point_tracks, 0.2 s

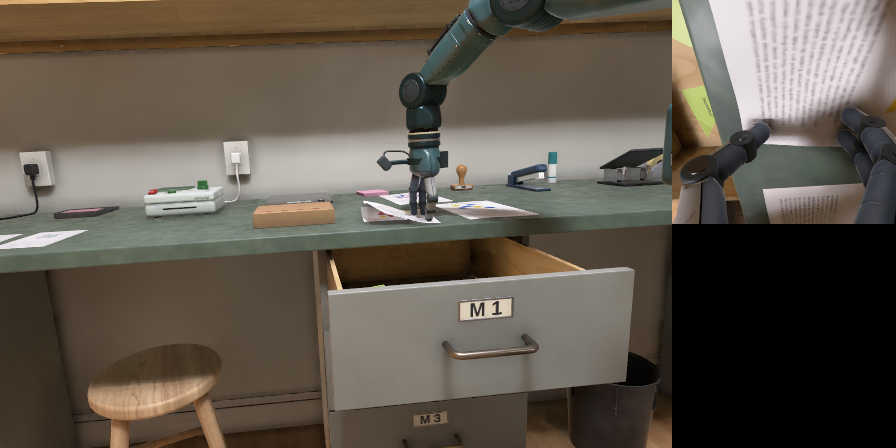R 174 -21 811, 7 98 19, -9 -19 98, 51, tips 0 -18 121, 10 48 123, -10 47 123. Camera 336, -5 -98 -18
0: (423.2, 149.6, 0.787)
1: (430.6, 215.5, 0.776)
2: (419.5, 209.5, 0.845)
3: (0.000, -0.018, 0.121)
4: (0.010, 0.048, 0.123)
5: (-0.010, 0.047, 0.123)

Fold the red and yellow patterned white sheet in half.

0: (423.7, 151.1, 0.785)
1: (430.9, 217.4, 0.776)
2: (419.6, 210.3, 0.846)
3: (0.000, -0.020, 0.122)
4: (0.010, 0.046, 0.123)
5: (-0.010, 0.046, 0.123)
